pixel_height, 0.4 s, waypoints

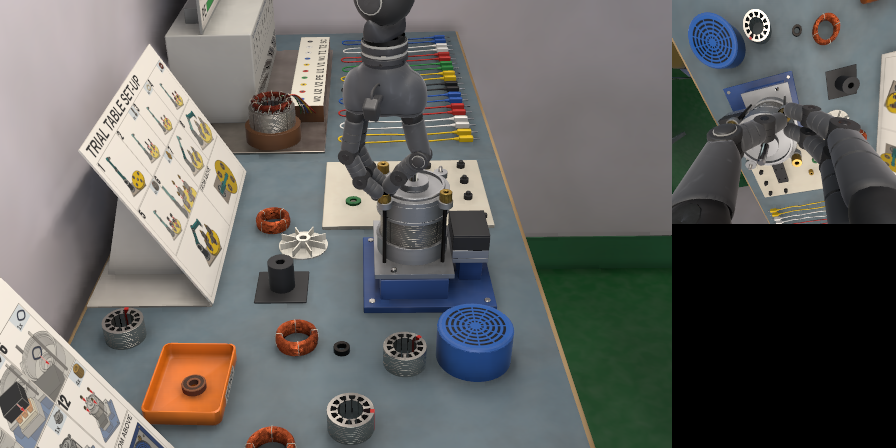R 54 536 966, 1 100 0, -94 1 33, 0, tips 0 -7 173, 15 9 177, -15 10 178. Base. Camera 727, -2 53 85, 100 3 0

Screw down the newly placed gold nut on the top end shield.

R384184187500501500523t500479505i500510502m500508500 B500500500
